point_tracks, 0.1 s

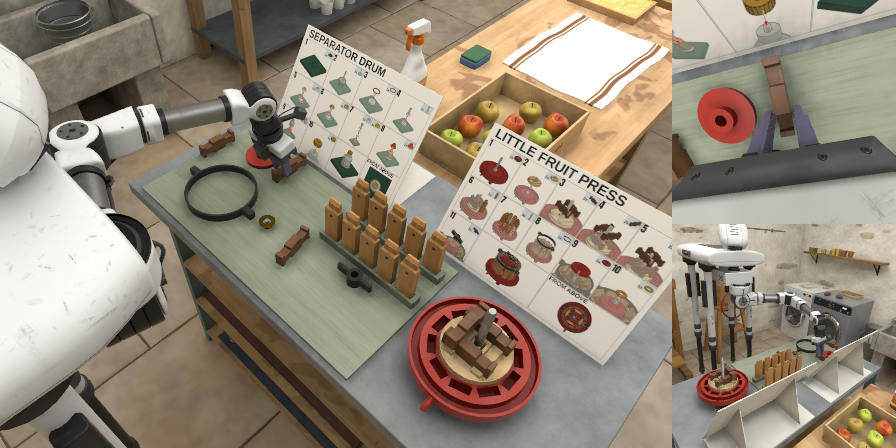R -133 -141 1296, 14 53 84, 71 54 -45, 27. Base. Camera 931, 2 -66 -75
0: (269.2, 133.4, 1.195)
1: (274.6, 161.3, 1.307)
2: (287.4, 170.7, 1.285)
base: (0.000, 0.000, 0.000)

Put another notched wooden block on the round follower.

0: (269.3, 134.5, 1.197)
1: (274.7, 162.2, 1.309)
2: (287.4, 171.6, 1.288)
